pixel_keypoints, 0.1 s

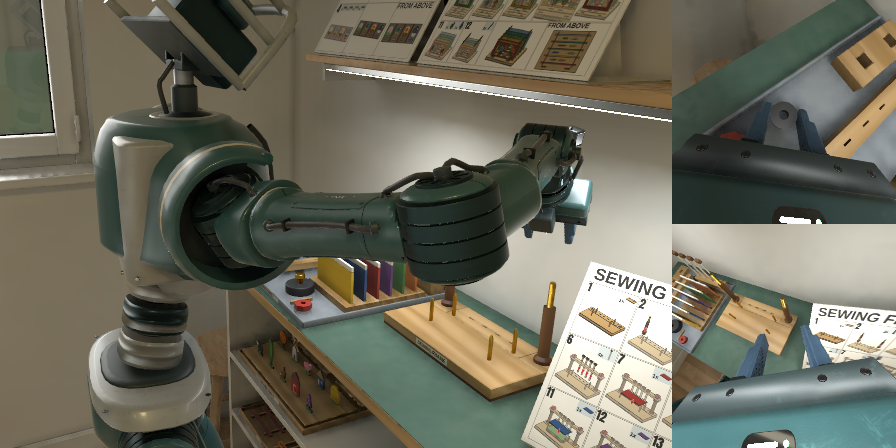R 319 12 954, 30 49 81, 89 15 -42, 47. L -126 81 1712, 21 55 81, 93 13 -33, 36. Base. Camera 615, 2 -95 -30

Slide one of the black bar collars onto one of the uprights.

R708446500 L440507500456544504449542497 B500500500
